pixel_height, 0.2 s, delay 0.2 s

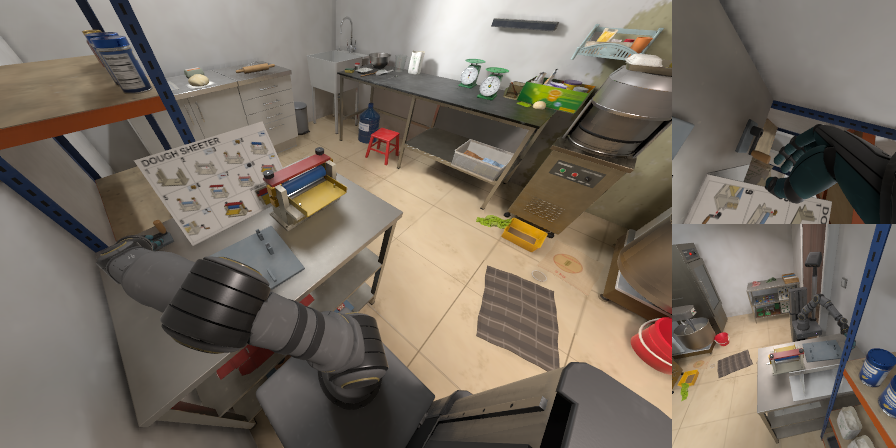R -497 472 386, 2 60 80, -100 -4 5, 17, tips 13 24 104, 18 54 105, 4 53 105. Base. Head -43 47. Camera 611, 0 72 69, 100 0 0

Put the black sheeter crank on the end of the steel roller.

R152241135500500499499t500499500i500500500m500500500 B529529503 E500500
